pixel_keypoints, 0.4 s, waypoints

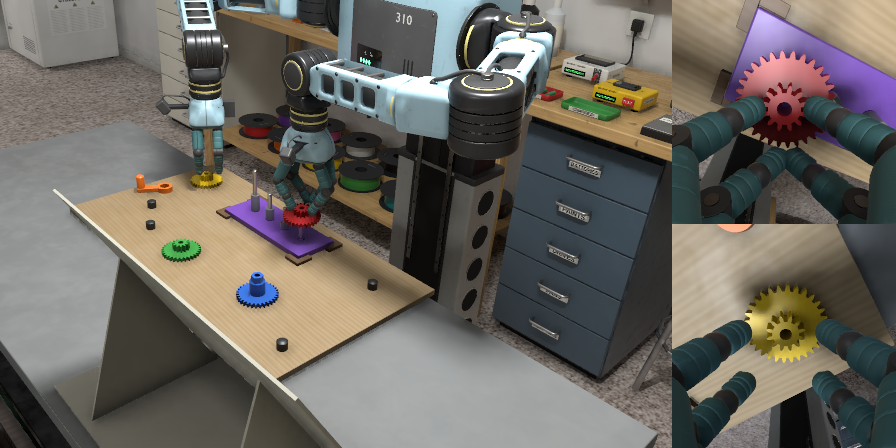R -248 -123 1328, -4 87 49, -16 -49 86, 37, tips 19 -26 131, 19 26 131, -19 26 131, -19 -27 131. L -49 -39 1139, -4 87 49, -93 -22 31, 21, tips 19 19 131, 19 -18 131, -19 -4 131, -19 7 131. Base. Camera 608, 4 -87 -49

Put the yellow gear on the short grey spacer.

R375323505378419507377402503i500500500m500500500r500500500 L471364505463463499476468503t500492498i500512496m500514493r500487494 B500500500
